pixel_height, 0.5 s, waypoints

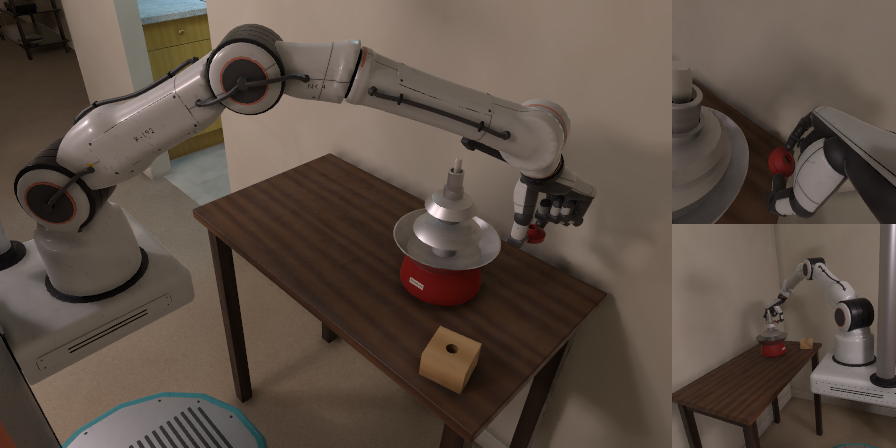R 375 564 776, 1 100 -1, 74 -1 68, 29, tips 23 32 157, 23 101 159, 9 63 89, -15 60 80, -31 60 72. Camera 741, 0 57 82, 100 -1 0

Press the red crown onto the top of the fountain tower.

R486150329500500501484t500504500i500497499m500500501r500500500l501500500
